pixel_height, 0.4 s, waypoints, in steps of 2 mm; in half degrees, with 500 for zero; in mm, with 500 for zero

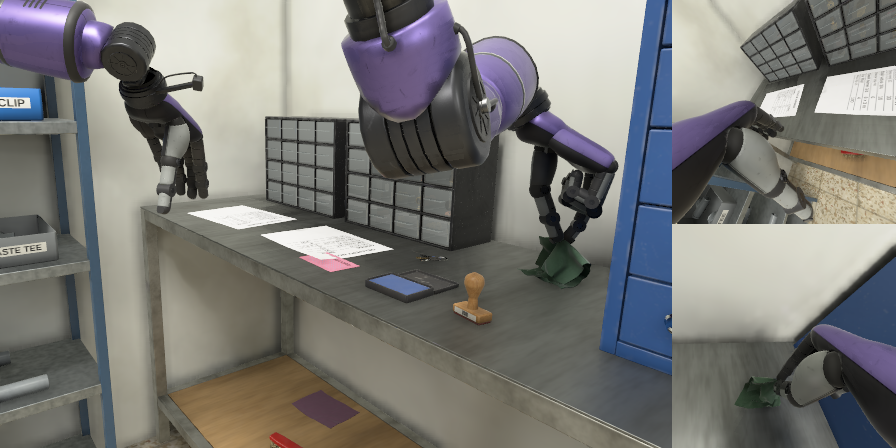R 449 229 980, -1 100 0, 99 1 -11, 0, tips 26 71 216, 29 95 218, 12 78 110, -18 75 98, -39 73 89. L -347 199 1160, 0 100 0, -11 0 -99, 168, tips 26 19 216, 37 -182 218, 7 -183 219, -22 -184 213, -49 -181 180. Camera 1207, 0 22 98, 100 -1 0

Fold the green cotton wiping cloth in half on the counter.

R558231488498494477501t502516494i503485495m500500500r500501499l501499500 L182195504500500500500
